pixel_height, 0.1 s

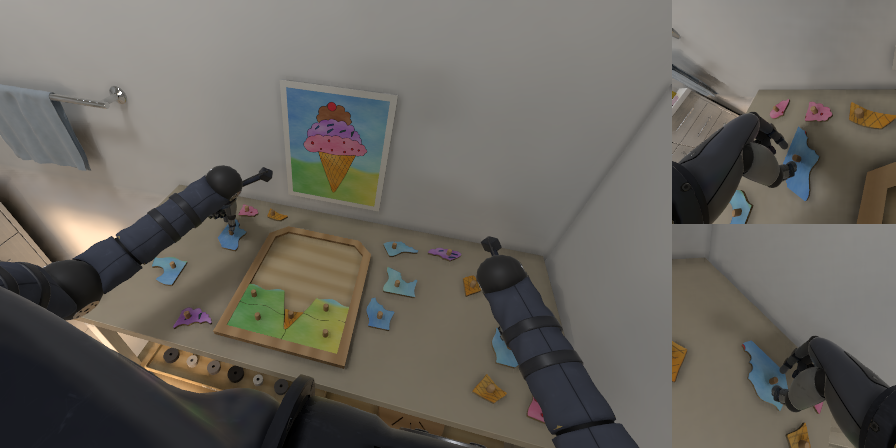R 383 608 333, 0 100 0, 100 0 -8, 11, tips 15 29 124, 15 65 126, 6 44 74, -10 40 66, -21 39 59. L -262 606 643, 0 100 0, 58 -1 -81, 11, tips 16 -28 124, 15 -66 125, 6 -43 74, -10 -40 66, -21 -39 59. Base. Camera 656, 2 68 73, 100 -4 0

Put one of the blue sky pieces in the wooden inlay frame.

R514335048500500500501t500500500i500499500m500500499r500500499l500500499 L228222047500500500500t500500501i500500500m500500500r500500499l500500500 B500500500
